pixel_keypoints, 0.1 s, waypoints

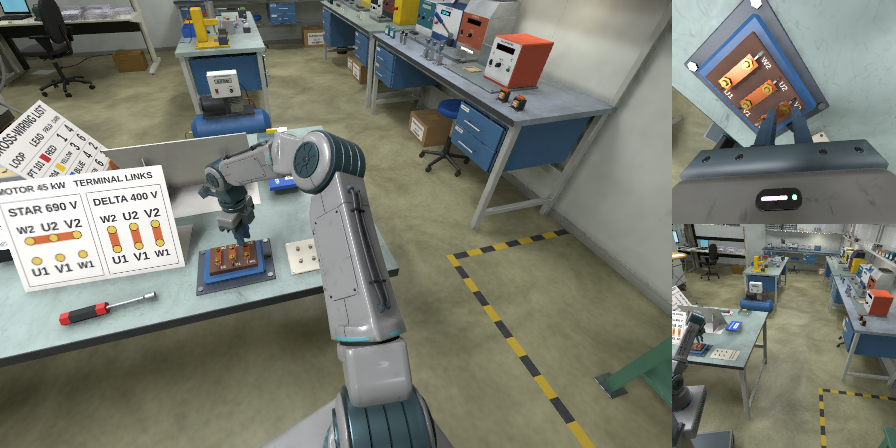R -268 41 891, 0 73 68, 26 -66 71, 21. Base. Camera 722, 0 -73 -68

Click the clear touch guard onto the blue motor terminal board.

R395457472402514474409500475 B500500500
